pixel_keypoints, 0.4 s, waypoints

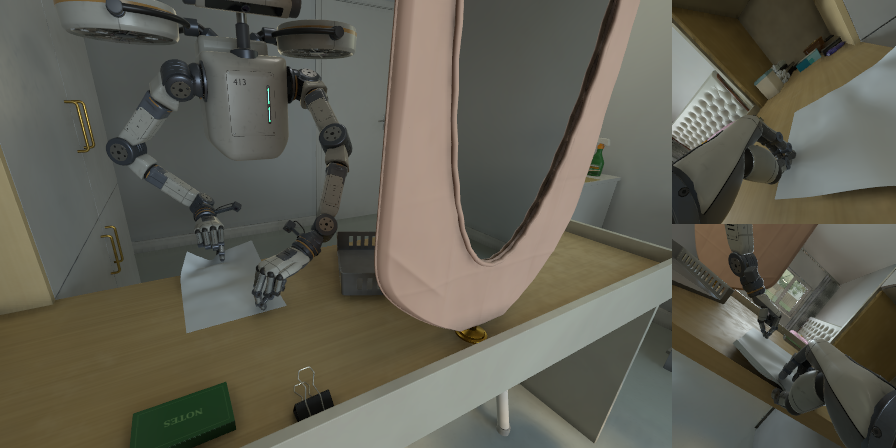R -322 94 892, 26 95 -18, 39 -27 -88, 7, tips 15 30 124, 16 61 125, 6 43 74, -10 40 66, -21 39 60. L -164 176 714, -30 95 6, 63 15 77, 0, tips 15 -45 122, 25 -50 125, 5 -50 125, -10 -42 58, -22 -41 53. Camera 438, 2 -93 -36

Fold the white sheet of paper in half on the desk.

R377488500385549496386547504t501505499i500494500m500500500r500500501l500500499 L442541501431616505422617497t501495499i498507498m500504498r500500499l500500499
